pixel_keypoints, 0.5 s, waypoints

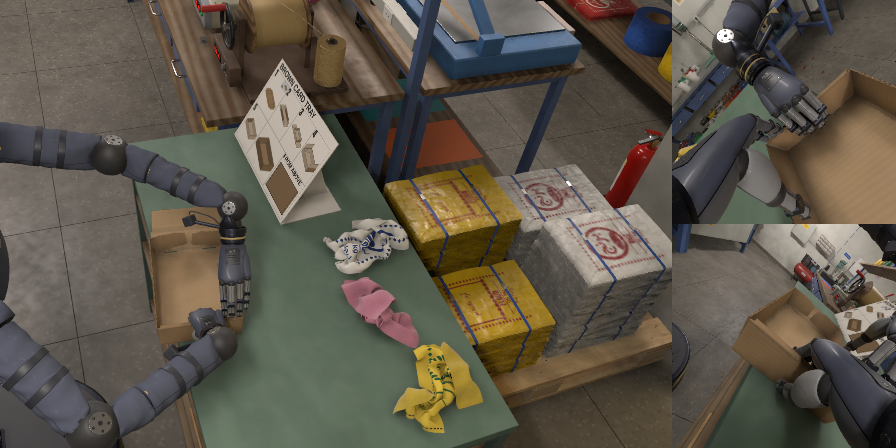R -330 275 1657, -19 54 82, -34 -82 46, 5, tips 15 49 122, 21 69 125, 5 68 123, -12 66 120, -27 70 109. L -266 171 1683, -10 71 70, -12 -70 70, 96, tips 15 12 123, 21 -106 124, 5 -107 125, -12 -107 122, -28 -105 102. Base. Camera 2270, 11 -69 -72

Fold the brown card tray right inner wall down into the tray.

R366638501365673502363664500t499507497i500493498m500498500r500499499l500501500 L392563509391581509392634516t500500501i500500500m496513503r500500500l500500500 B500500500
